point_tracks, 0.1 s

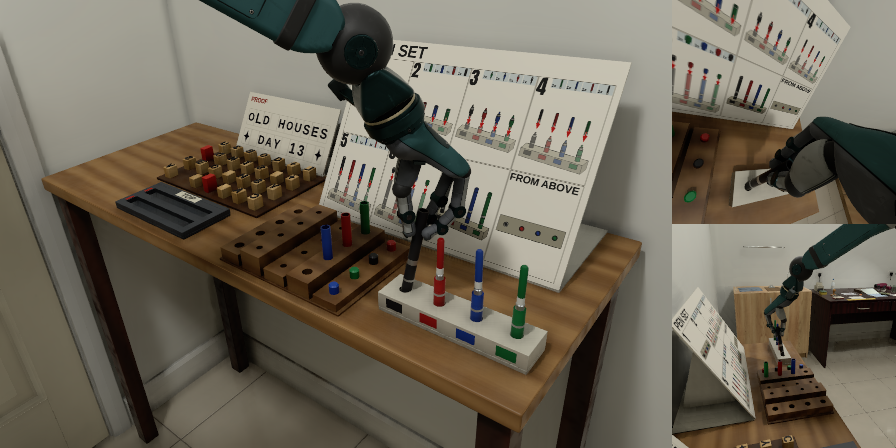R 104 3 684, -11 89 44, 98 1 21, 3, tips 16 33 125, 24 51 125, 6 52 123. Camera 1257, -7 -87 -48
0: (439.9, 129.6, 0.631)
1: (411.9, 225.4, 0.681)
2: (430.3, 225.7, 0.686)
3: (0.016, 0.033, 0.125)
4: (0.024, 0.051, 0.125)
5: (0.006, 0.052, 0.123)

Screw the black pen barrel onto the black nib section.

0: (440.3, 130.3, 0.631)
1: (413.8, 226.0, 0.682)
2: (429.5, 226.2, 0.686)
3: (0.021, 0.048, 0.120)
4: (0.021, 0.042, 0.122)
5: (0.006, 0.047, 0.121)
